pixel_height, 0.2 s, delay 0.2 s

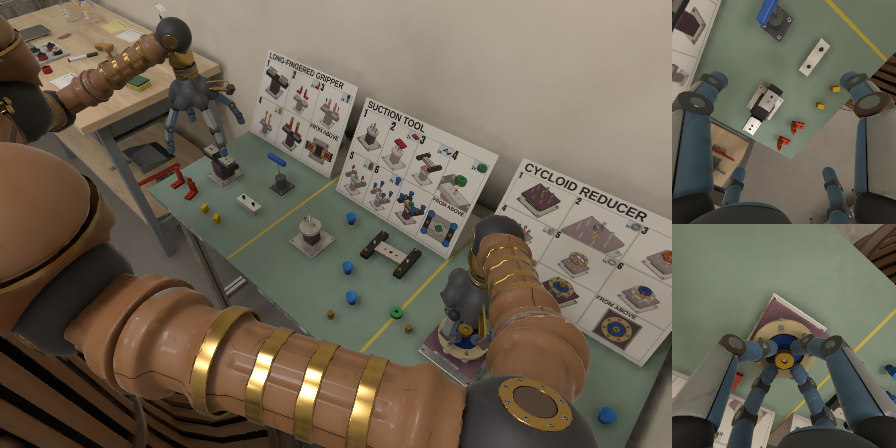R 230 803 433, 0 100 -1, -56 1 83, 34, tips 0 -27 178, 27 0 179, 0 27 179, -26 0 178. L -416 686 1018, 0 100 0, 59 0 -81, 195, tips 0 110 179, 110 0 179, 0 -110 179, -110 0 179. Base. Camera 900, -4 73 68, 100 6 0

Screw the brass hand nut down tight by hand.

R466327097500413500501t500500500i500500500m500500500r500500500 L206132214 B500500500
